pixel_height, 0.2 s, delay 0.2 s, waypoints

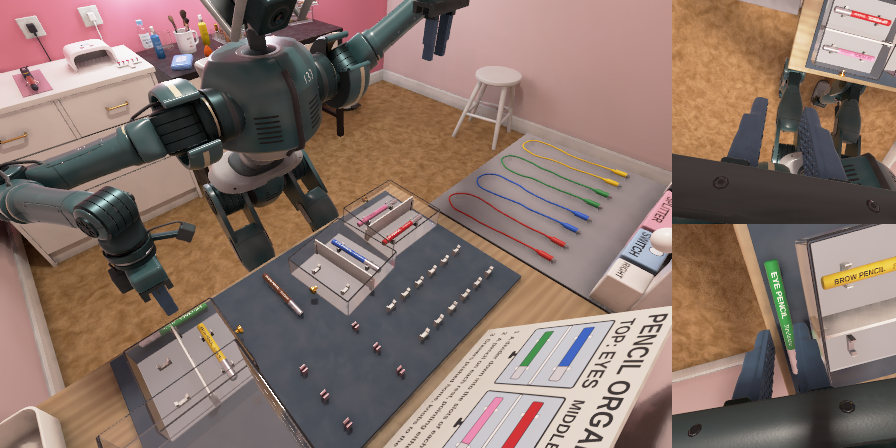R -322 530 344, 7 99 -8, 65 -11 -76, 18. L 191 244 741, 0 100 0, -76 0 -65, 28. Base. Camera 599, -2 70 71, 100 3 0

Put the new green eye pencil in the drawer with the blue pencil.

R168316035499500500500 L433050354500500500500 B500500500
